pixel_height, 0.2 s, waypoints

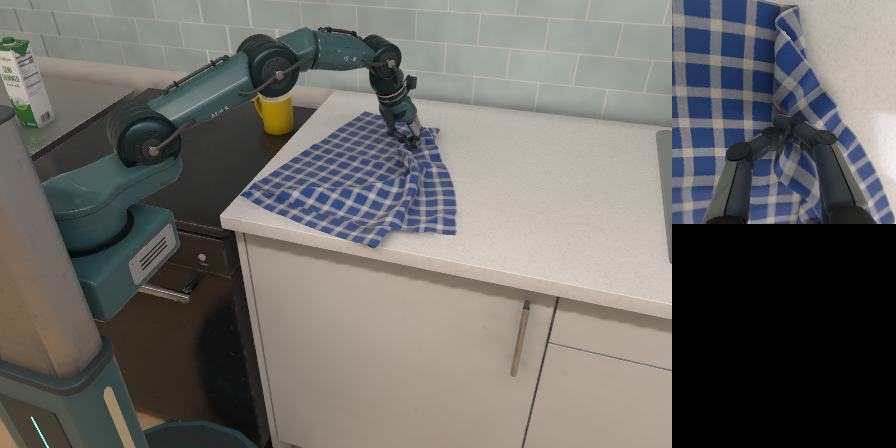R 131 611 1144, 29 93 21, 85 -16 -50, 0, tips 0 0 119, 10 -4 118, -10 7 122. Camera 699, -2 58 81, 100 4 0

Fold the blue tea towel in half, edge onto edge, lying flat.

R408142088500500500555t500464503i500540505m500529501
